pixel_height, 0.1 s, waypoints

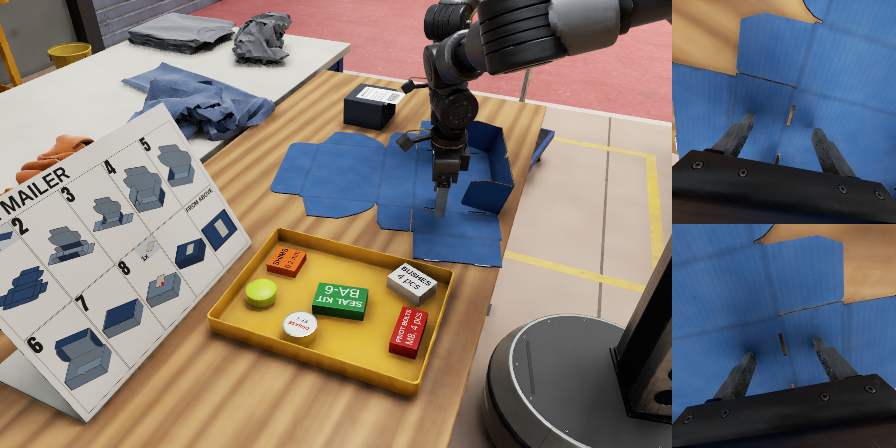R 249 611 1148, 0 100 0, 14 0 99, 80. L 212 599 888, 0 100 1, 14 -1 99, 80. Base. Camera 635, 0 60 80, 100 0 0

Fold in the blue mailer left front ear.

R420128043500500499500 L415199046501500501500 B500500500
